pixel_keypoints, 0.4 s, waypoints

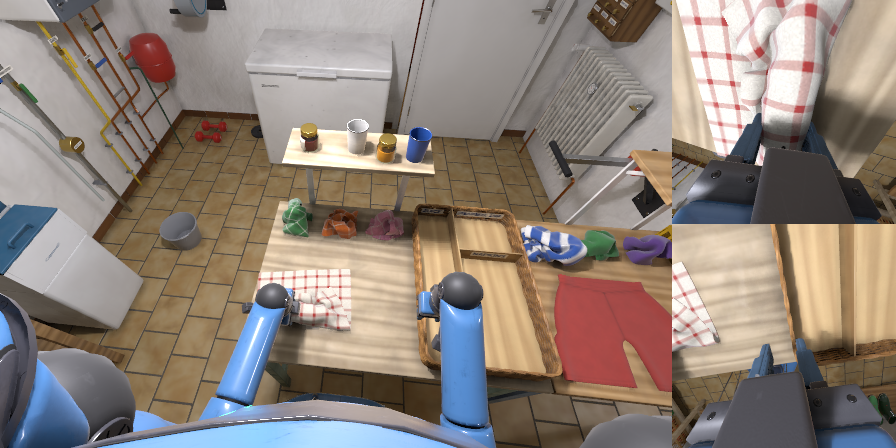R 239 233 752, 1 47 88, 99 9 -6, 34. L -145 268 896, 2 41 91, -10 91 -40, 55. Base. Head 6 54. Camera 918, 0 -58 -81

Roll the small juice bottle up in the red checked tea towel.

R605617500 L443645482450652505453618483 B500500500
